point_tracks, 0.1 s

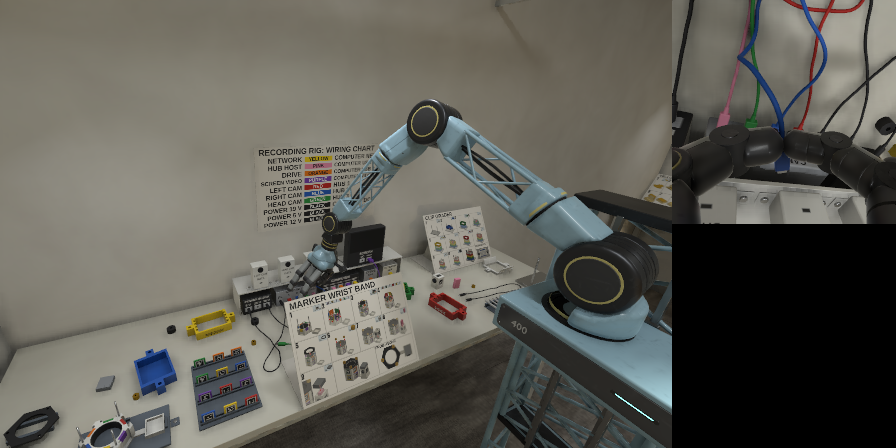R -83 238 1250, -31 87 38, -66 9 -75, 0, tips 0 -13 159, 30 95 176, 0 9 161, -30 96 176. Base. Camera 1636, 5 -92 -39
0: (322.9, 258.7, 1.205)
1: (315.5, 283.8, 1.258)
2: (311.8, 285.0, 1.243)
3: (0.000, -0.013, 0.159)
4: (0.030, 0.095, 0.176)
5: (0.000, 0.009, 0.161)
6: (-0.030, 0.096, 0.176)
base: (0.000, 0.000, 0.000)

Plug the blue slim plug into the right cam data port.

0: (325.8, 255.5, 1.227)
1: (318.9, 279.6, 1.285)
2: (314.8, 280.3, 1.272)
3: (0.000, -0.006, 0.154)
4: (0.030, 0.095, 0.177)
5: (0.000, -0.002, 0.155)
